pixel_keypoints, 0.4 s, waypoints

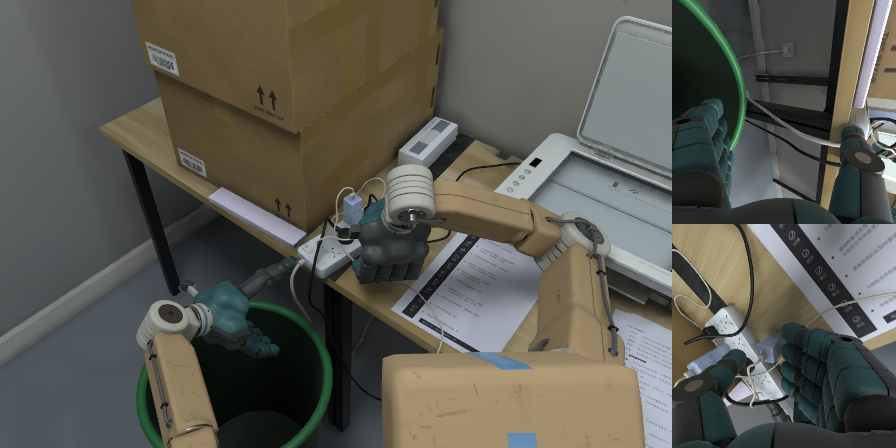R 85 67 1114, -11 42 90, 12 91 -41, 49, tips 0 -68 180, 43 7 181, 14 7 181, -14 7 181, -43 7 181. L -137 168 1200, 62 -5 79, 36 -87 -34, 156, tips 0 97 180, 43 -93 183, 14 -93 183, -14 -93 183, -43 -93 183. Camera 1632, -1 -72 -69

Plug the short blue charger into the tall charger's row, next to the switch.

R554512500541527499545572501t500501500i500500500m500500500r500500500l500500500 L391633499448568499422666498t500500500
